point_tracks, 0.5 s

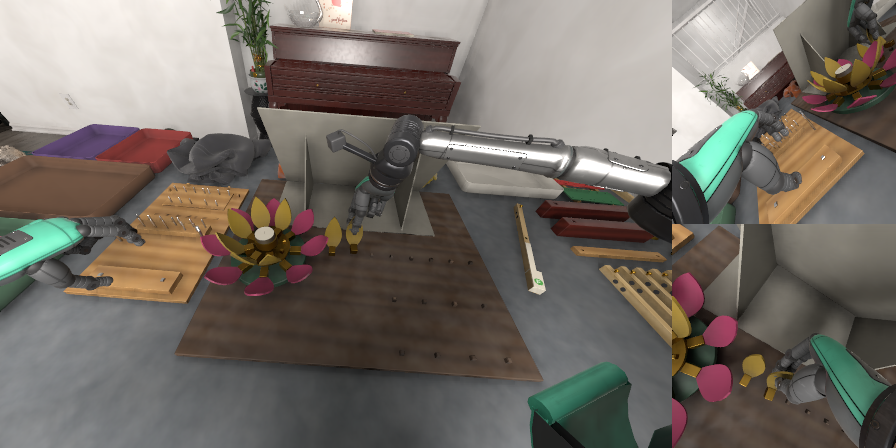R 42 8 506, -25 90 35, 1 -36 93, 0, tips 14 39 123, 25 51 125, 6 53 125, -10 42 57, -22 41 51. L -367 60 378, 10 37 92, -36 88 -31, 58, tips 15 -10 124, 24 -84 125, 6 -83 126, -10 -41 66, -21 -39 60. Base. Camera 427, 6 -71 -71
0: (369.6, 174.6, 0.464)
1: (353.9, 228.3, 0.497)
2: (353.3, 225.0, 0.515)
3: (0.014, 0.039, 0.123)
4: (0.025, 0.051, 0.125)
5: (0.006, 0.053, 0.125)
6: (-0.010, 0.042, 0.057)
7: (-0.022, 0.041, 0.051)
10: (17.0, 235.7, 0.267)
11: (101.3, 280.6, 0.365)
12: (132.3, 237.4, 0.390)
13: (0.015, -0.010, 0.124)
14: (0.024, -0.084, 0.125)
15: (0.006, -0.083, 0.126)
16: (-0.010, -0.041, 0.066)
17: (-0.021, -0.039, 0.060)
base: (0.000, 0.000, 0.000)

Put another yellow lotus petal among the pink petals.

0: (370.6, 170.4, 0.456)
1: (354.7, 225.2, 0.489)
2: (354.1, 222.0, 0.508)
3: (0.019, 0.070, 0.107)
4: (0.018, 0.033, 0.115)
5: (0.004, 0.037, 0.116)
6: (-0.011, 0.042, 0.056)
7: (-0.022, 0.042, 0.051)
10: (16.9, 235.8, 0.267)
11: (101.1, 280.8, 0.365)
12: (132.3, 237.3, 0.390)
13: (0.016, -0.010, 0.124)
14: (0.024, -0.085, 0.125)
15: (0.006, -0.084, 0.126)
17: (-0.022, -0.040, 0.059)
